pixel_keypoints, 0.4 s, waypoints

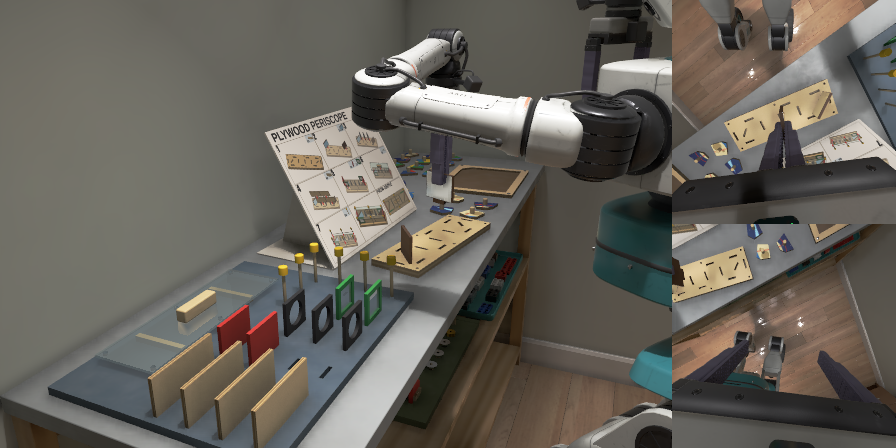R 557 -243 1204, 2 94 34, 88 -18 45, 128. L 212 -94 1211, 2 94 33, -79 22 -57, 5. Base. Camera 483, -2 -94 -34

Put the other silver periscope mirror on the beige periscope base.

R780228500747325500796315500 L626332581619413584628412574 B500500500
